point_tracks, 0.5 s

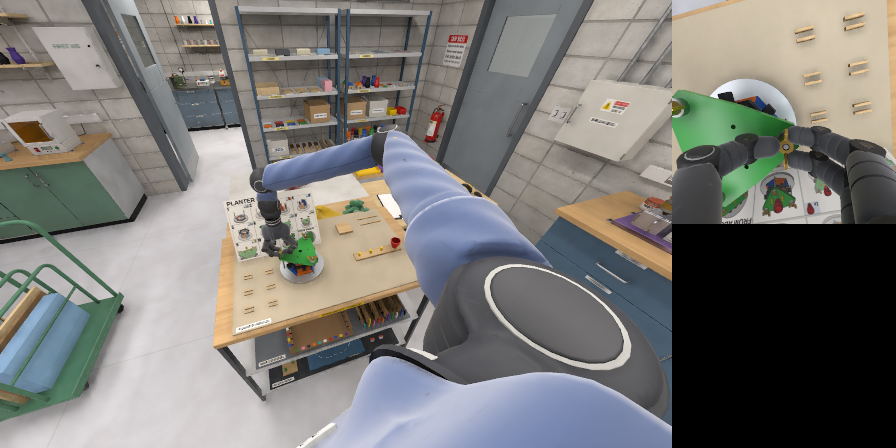R -239 129 988, 2 76 65, -100 3 -1, 7, tips 0 -16 158, 15 12 160, -15 14 160. Base. Camera 1732, 0 -76 -65
0: (275.5, 232.3, 0.910)
1: (283.8, 252.1, 0.988)
2: (277.7, 252.3, 0.988)
3: (0.000, -0.016, 0.158)
4: (0.015, 0.012, 0.160)
5: (-0.015, 0.014, 0.160)
base: (0.000, 0.000, 0.000)

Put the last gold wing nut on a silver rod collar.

0: (275.7, 231.4, 0.908)
1: (283.6, 251.5, 0.986)
2: (278.0, 251.6, 0.986)
4: (0.015, 0.012, 0.159)
5: (-0.015, 0.013, 0.159)
